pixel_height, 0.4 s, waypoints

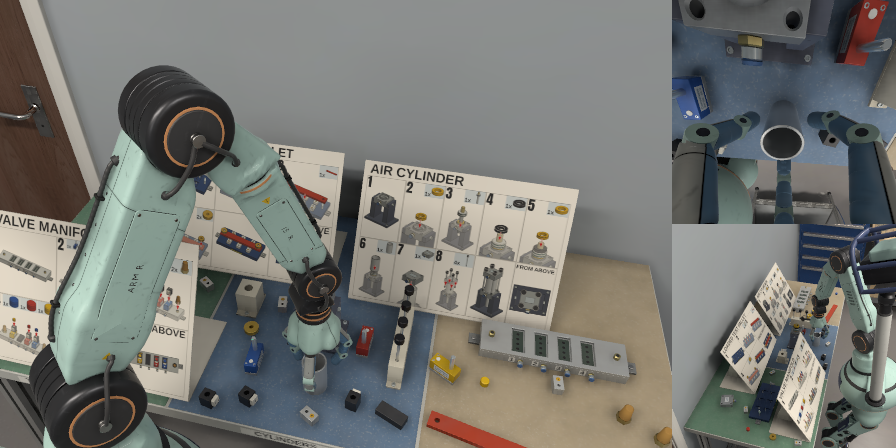R -39 915 631, -1 100 -1, 78 0 -62, 62, tips 0 -39 147, 33 19 146, -33 19 147. Base. Camera 979, 0 67 74, 100 0 0

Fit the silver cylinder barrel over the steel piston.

R313365064500500500495t500505500i496498500m504498500 B500500500
